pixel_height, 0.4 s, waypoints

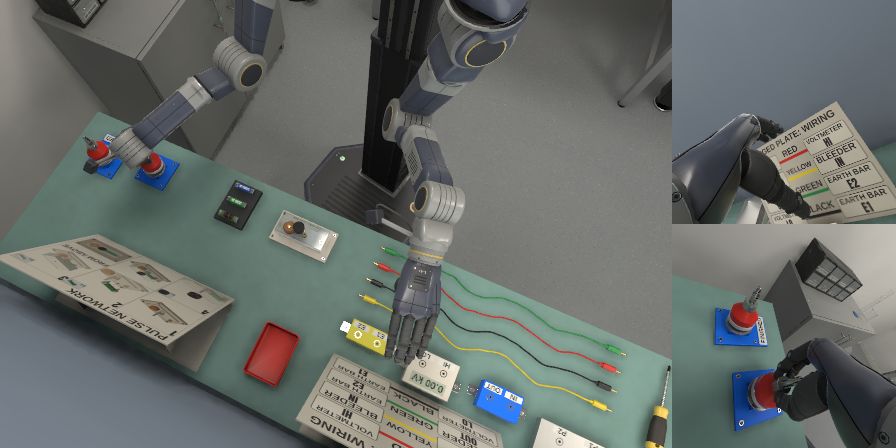R -521 1090 589, 0 100 0, -47 0 88, 15, tips 11 32 123, 25 59 125, 5 64 125, -10 42 56, -22 41 51. L 96 859 114, -13 87 -48, 22 50 84, 96, tips 15 12 123, 21 -106 124, 4 -106 125, -13 -107 122, -28 -104 102. Base. Camera 1181, -2 94 34, 100 2 0

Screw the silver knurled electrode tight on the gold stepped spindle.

R144155090500505500485t511523492i497491497m500487495r500499500l500500500 L396327322t500500500m500500500 B500500500
